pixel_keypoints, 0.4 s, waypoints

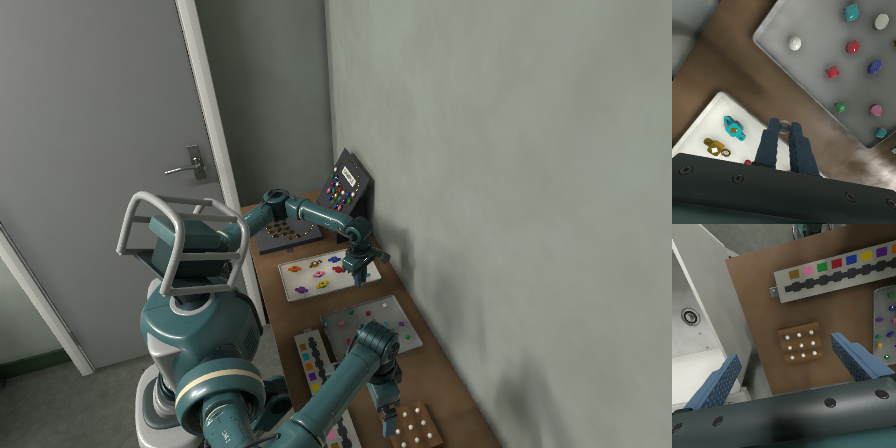R 85 371 948, 5 78 63, -31 -59 75, 110. L 77 179 1458, 5 78 62, -67 49 -56, 14. Base. Camera 1124, -5 -78 -63

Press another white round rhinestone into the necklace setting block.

R540717500 L492504567494547566497541562 B500500500
